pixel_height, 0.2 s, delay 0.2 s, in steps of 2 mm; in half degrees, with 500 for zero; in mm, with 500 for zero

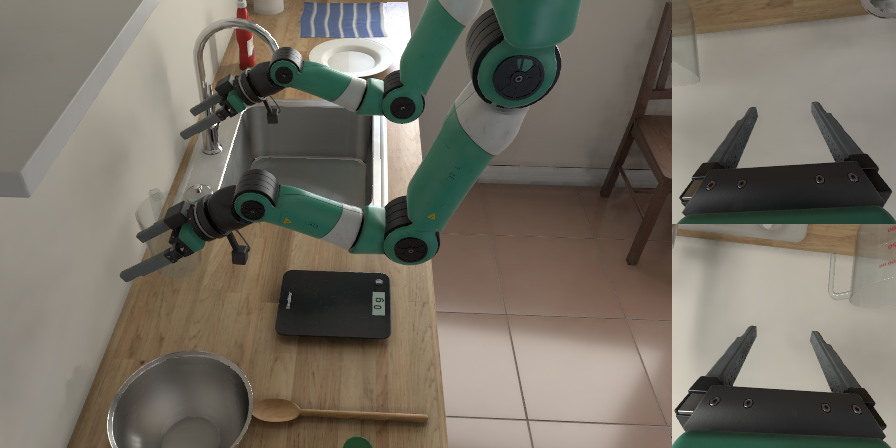R -302 710 1130, -84 54 4, -5 0 -100, 80. L -322 711 731, -84 54 4, -5 0 -100, 80. Camera 1857, 0 66 75, 100 0 0

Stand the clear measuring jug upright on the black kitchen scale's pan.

R188124573499504503500 L136253573
